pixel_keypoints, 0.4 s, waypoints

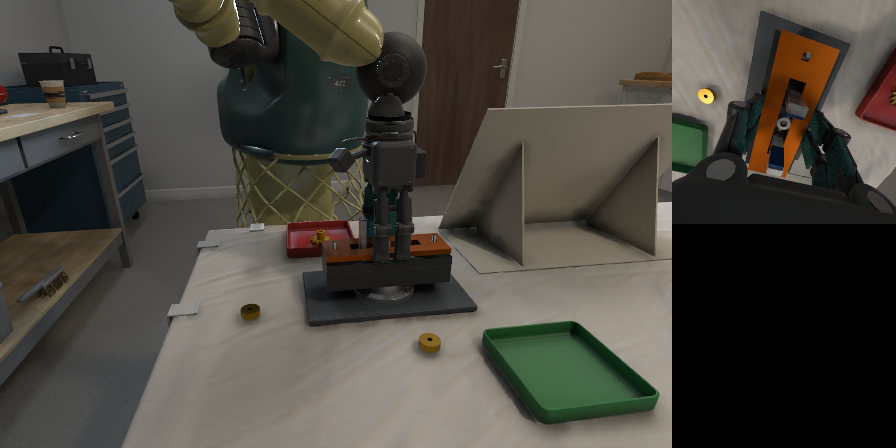R 72 22 590, 2 93 38, -14 -37 92, 57. Base. Camera 334, -1 -93 -37

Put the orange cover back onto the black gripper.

R551405502554540511543512494 B500500500
